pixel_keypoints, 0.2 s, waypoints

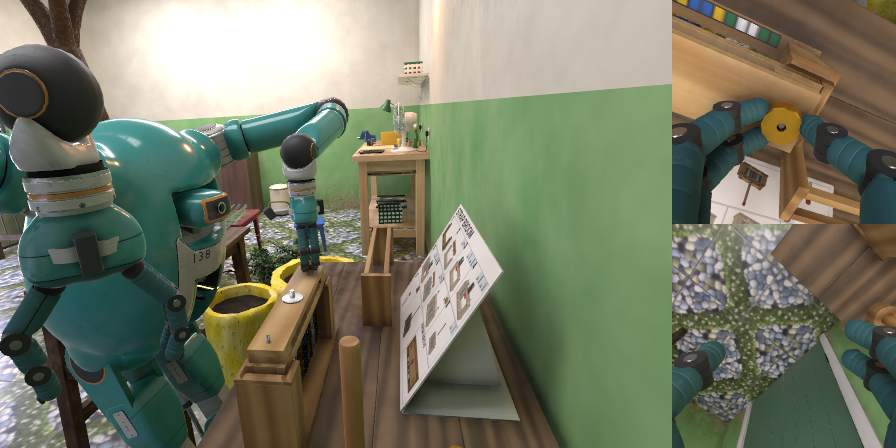R -206 127 365, 5 96 28, 81 -21 55, 84, tips 0 -51 145, 12 50 147, -12 50 147. L -60 80 850, 6 96 28, -20 -26 94, 20, tips 0 19 145, 12 -18 147, -12 -18 147. Base. Camera 504, -6 -96 -28

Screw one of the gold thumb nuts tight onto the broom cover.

R249520500208739497338670503t500500500i500500500m500501500 L467472500470549496473556504t500501500i500499500m500499500 B500500500
